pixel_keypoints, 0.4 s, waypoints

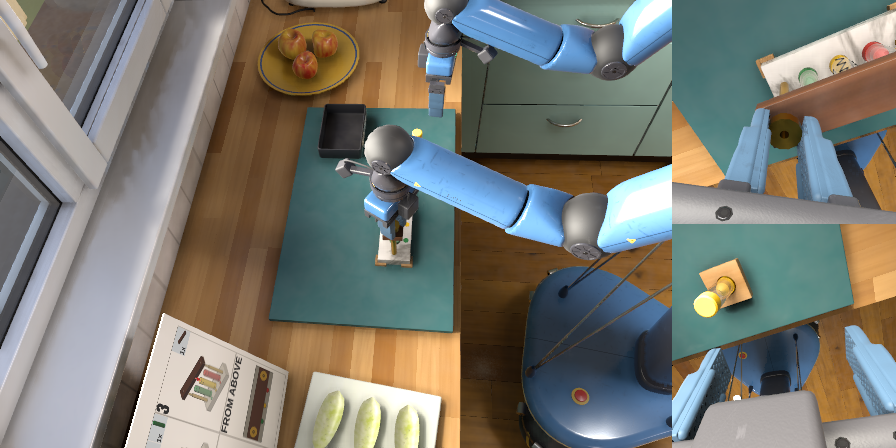R 218 -274 1206, 11 52 85, 26 -84 48, 94. L 107 2 1074, 11 52 85, 63 -70 35, 25. Camera 1066, -11 -52 -85

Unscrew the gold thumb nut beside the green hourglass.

R605237500 L554443499559493495553504503
